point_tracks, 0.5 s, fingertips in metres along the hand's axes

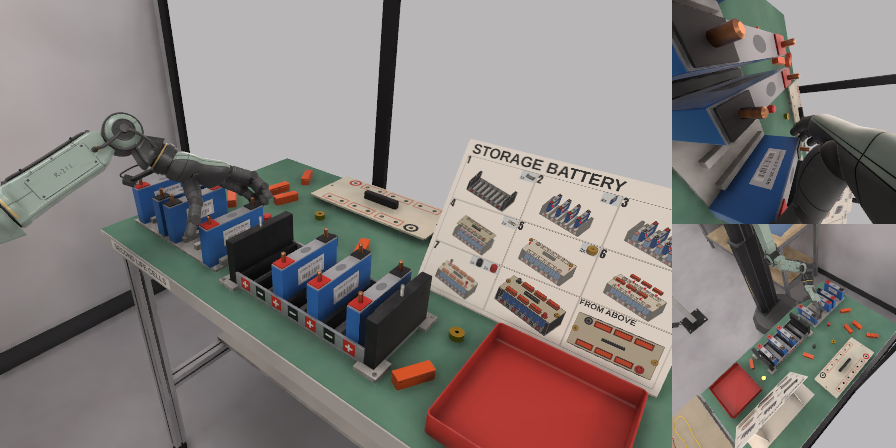R -221 -8 955, 51 86 -1, 63 -36 68, 115, tips 18 -37 132, 28 146 135, 5 146 136, -16 147 131. Base. Camera 1414, 2 -87 -49
0: (200.6, 170.1, 0.957)
1: (202.6, 231.4, 0.909)
2: (253.9, 208.3, 1.001)
3 thumb: (0.018, -0.037, 0.132)
4 index: (0.028, 0.146, 0.135)
5 middle: (0.005, 0.146, 0.136)
6 ring: (-0.016, 0.147, 0.131)
base: (0.000, 0.000, 0.000)

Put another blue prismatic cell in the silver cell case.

0: (204.1, 153.3, 0.926)
1: (200.3, 219.2, 0.894)
2: (252.6, 197.7, 0.987)
3 thumb: (0.019, -0.035, 0.135)
4 index: (0.027, 0.147, 0.134)
5 middle: (0.005, 0.147, 0.136)
6 ring: (-0.016, 0.146, 0.132)
